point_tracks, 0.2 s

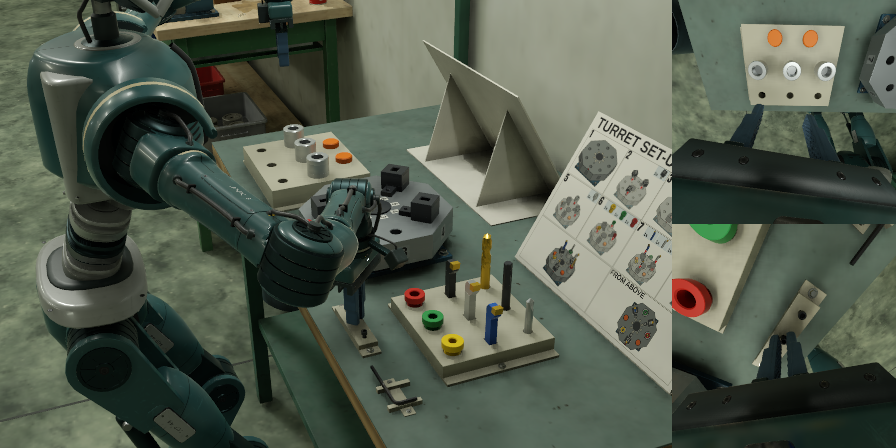R 31 146 1342, 4 88 47, -43 44 -79, 9. L -113 -358 1764, 4 88 47, 12 47 -88, 54. Base. Camera 798, -4 -88 -47
0: (351.8, 248.8, 1.285)
1: (357.9, 308.2, 1.353)
2: (350.6, 317.6, 1.331)
10: (277.7, -1.5, 1.708)
11: (283.2, 60.3, 1.732)
12: (280.9, 50.3, 1.797)
base: (0.000, 0.000, 0.000)

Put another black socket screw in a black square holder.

0: (351.9, 238.5, 1.279)
1: (356.9, 300.2, 1.344)
2: (351.8, 306.6, 1.328)
